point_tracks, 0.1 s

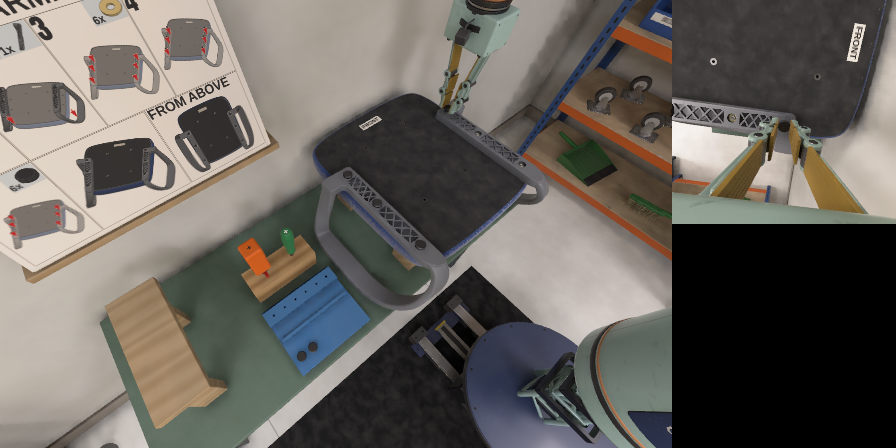R 319 -339 860, 0 51 86, -62 -67 40, 22. Base. Camera 841, -1 -50 -87
0: (465.9, 58.2, 0.757)
1: (456.3, 104.2, 0.851)
2: (444.5, 96.4, 0.868)
base: (0.000, 0.000, 0.000)

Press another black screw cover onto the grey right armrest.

0: (465.1, 60.2, 0.761)
1: (454.5, 104.6, 0.858)
2: (445.2, 98.3, 0.871)
